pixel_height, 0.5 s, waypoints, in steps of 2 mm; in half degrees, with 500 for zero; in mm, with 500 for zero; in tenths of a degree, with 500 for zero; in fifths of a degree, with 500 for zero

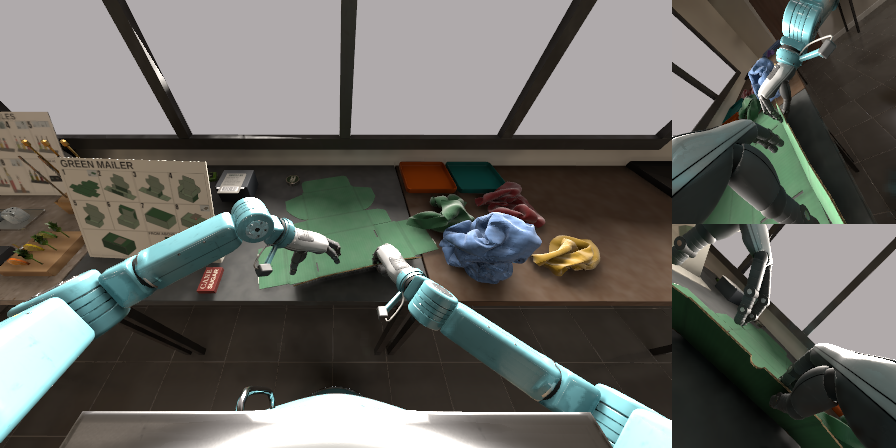R 119 548 331, -11 91 41, -24 -42 87, 0, tips 16 41 124, 22 52 126, 5 53 125. L -54 509 305, 0 100 0, -95 0 -31, 96, tips 16 12 123, 21 -105 124, 4 -107 126. Base. Head 0 49. Camera 1452, 0 75 66, 100 0 0

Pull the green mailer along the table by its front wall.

R374272452500496500500t504527487i498481491m500490495 L314264472t500500500i500500500m500500500 B500500500 E501500
